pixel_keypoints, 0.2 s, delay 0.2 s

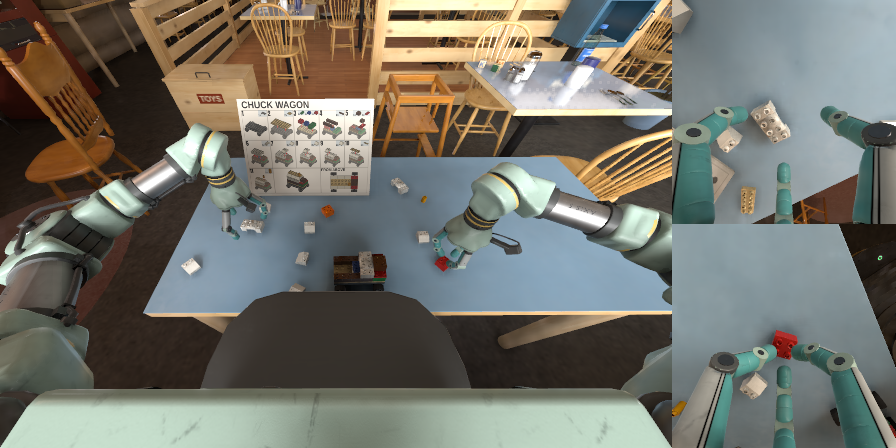R 298 84 589, 0 62 78, -91 32 -26, 20, tips 0 -18 147, 16 9 147, -15 9 146. L -266 -11 647, 0 62 79, -16 78 -61, 92, tips 0 54 146, 46 -27 147, -47 -27 147. Base. Head 0 52. Camera 1286, 0 -62 -79

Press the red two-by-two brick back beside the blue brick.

R632508510616541514604555502t500500499i500500500m500500500 L392447500398518496416470504t500500500i500500500m500500500 B500500500 E501500
